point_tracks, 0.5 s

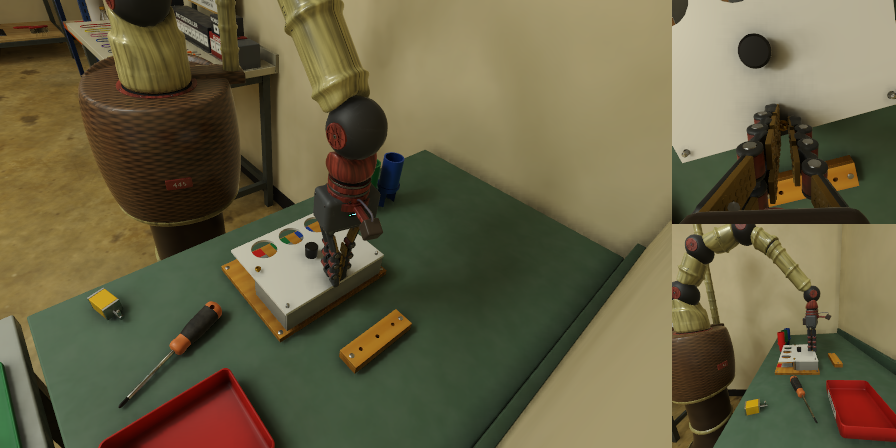R 2 83 673, -9 76 64, 89 -22 39, 7. Base. Camera 581, 9 -76 -64
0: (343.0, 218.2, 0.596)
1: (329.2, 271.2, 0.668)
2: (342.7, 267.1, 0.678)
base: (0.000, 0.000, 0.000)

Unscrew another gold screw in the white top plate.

0: (342.7, 218.5, 0.594)
1: (325.9, 268.0, 0.672)
2: (345.4, 270.7, 0.672)
